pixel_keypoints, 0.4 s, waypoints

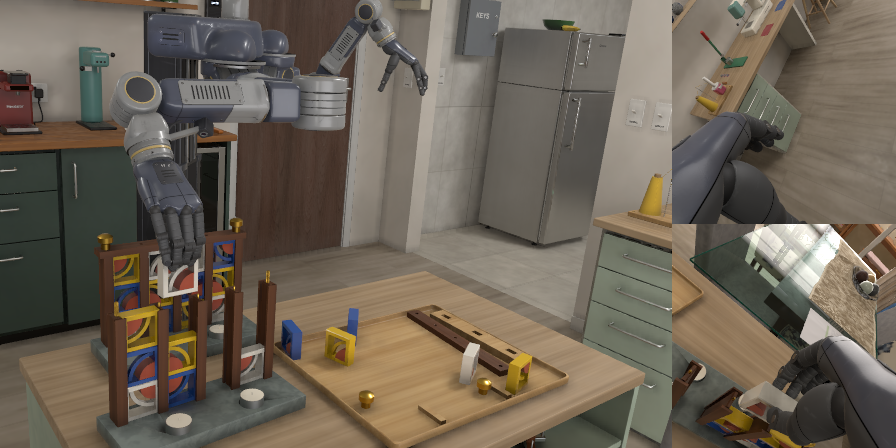R -229 45 977, -9 95 30, 65 28 -71, 15, tips 15 34 125, 23 65 125, 4 65 123, -13 79 121, -27 88 108. L 187 -383 1903, -8 96 28, -99 -10 6, 96, tips 15 12 123, 21 -106 124, 4 -106 125, -13 -107 122, -28 -104 102. Base. Camera 604, 7 -96 -28

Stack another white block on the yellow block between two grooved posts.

R346433501342547499348555510t501514496i499494498m500494498r500499500l500500500 L569234500t500500500 B500500500
